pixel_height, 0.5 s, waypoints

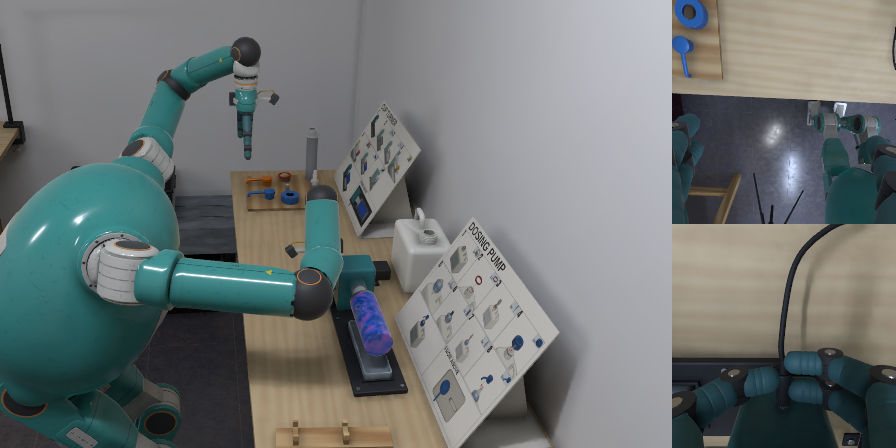R 21 891 1360, 6 100 2, -23 0 97, 4, tips 0 -11 129, 12 8 130, -12 10 130. L -194 665 1693, 0 100 0, 17 0 -99, 126, tips 0 75 145, 12 -74 147, -12 -74 147. Base. Camera 938, 3 46 89, 100 -6 0

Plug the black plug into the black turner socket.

R327290049499499505496t500515491i500489493m500487493 L246142274 B500500500
